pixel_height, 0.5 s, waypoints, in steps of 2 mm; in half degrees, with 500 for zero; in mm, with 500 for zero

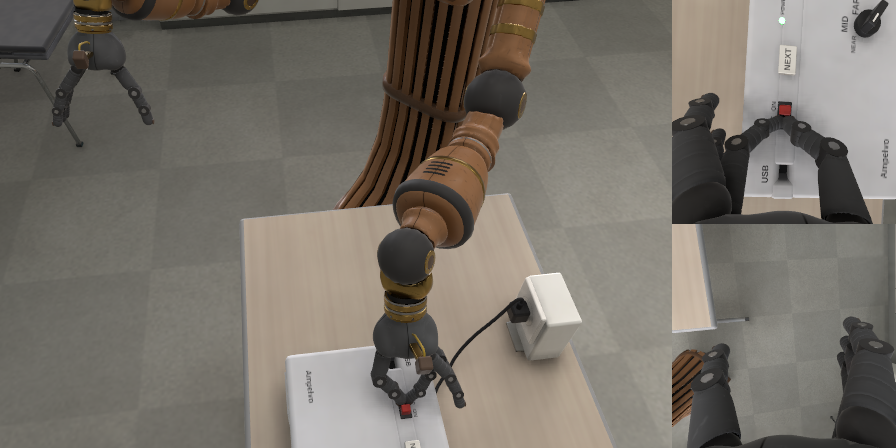R -415 685 797, -8 91 -40, -99 -13 -10, 126, tips 0 -75 145, 23 74 147, 0 74 147, -23 74 147. L 102 839 341, 4 88 -47, -99 -2 -12, 0, tips 0 6 144, 23 -79 144, 0 -6 146, -23 -79 145. Camera 1678, 0 78 62, 100 0 0

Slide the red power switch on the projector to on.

R103114496 L403391420499501498500t500487494i500500500m500520490r500502500
